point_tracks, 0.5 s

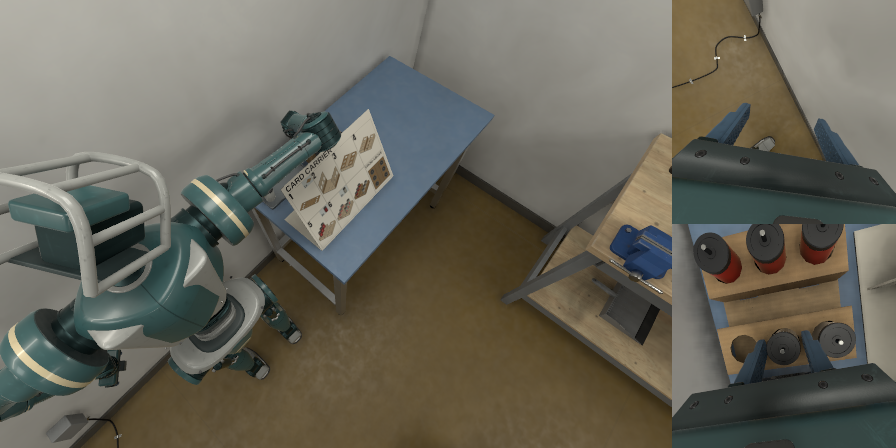R -104 -307 1330, 22 18 96, 77 58 -29, 48. L -798 525 1213, -33 40 86, -14 -92 38, 90. Base. Camera 1975, -2 -43 -90
0: (299.3, 132.8, 1.215)
1: (302.8, 141.7, 1.340)
2: (315.4, 150.5, 1.320)
10: (107.3, 366.2, 1.110)
11: (117.4, 351.2, 1.234)
12: (114.2, 383.9, 1.192)
base: (0.000, 0.000, 0.000)

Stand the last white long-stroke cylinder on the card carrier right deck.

0: (295.7, 125.8, 1.174)
1: (299.6, 135.2, 1.299)
2: (313.4, 144.9, 1.278)
10: (107.3, 366.2, 1.110)
11: (117.4, 351.2, 1.233)
12: (114.1, 383.9, 1.192)
